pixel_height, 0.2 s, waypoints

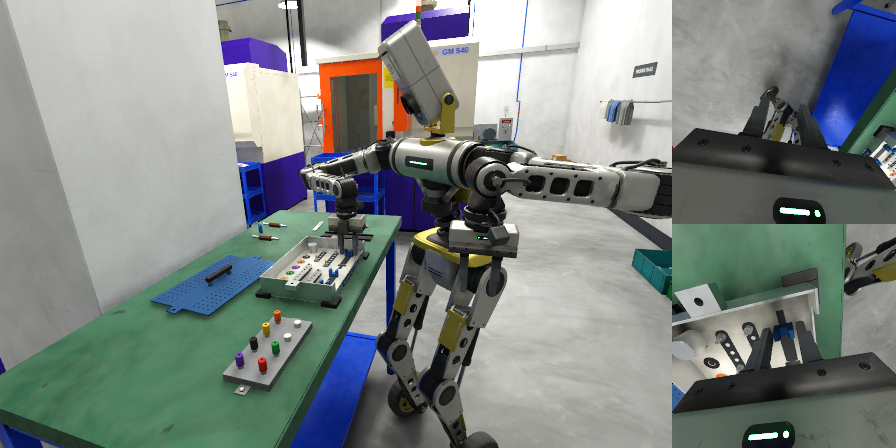R 18 440 1041, 1 100 1, 95 -1 -33, 33. L 250 331 580, 0 100 0, -93 0 36, 39. Base. Camera 478, -2 32 95, 100 5 0

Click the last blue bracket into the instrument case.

R345242063500503501507 L477285147 B500500500
